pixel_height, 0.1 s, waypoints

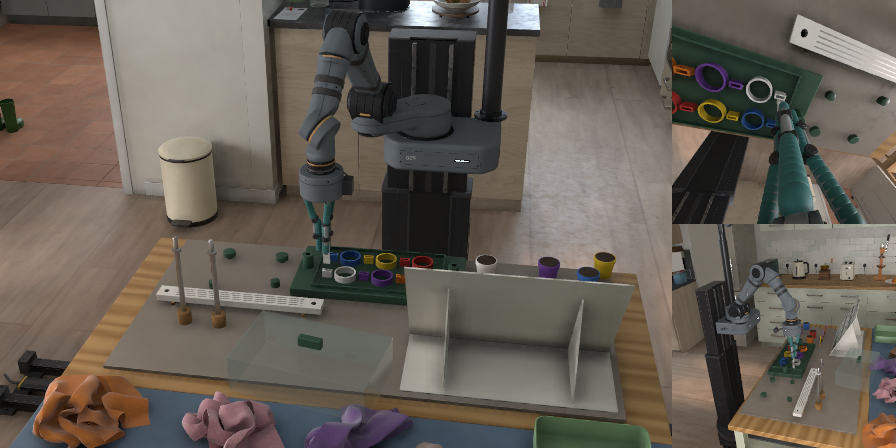R -48 1026 1758, 1 100 0, -65 0 -76, 6. Base. Camera 1141, -1 48 88, 100 2 0

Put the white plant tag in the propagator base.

R324249106500501500501 B500500500
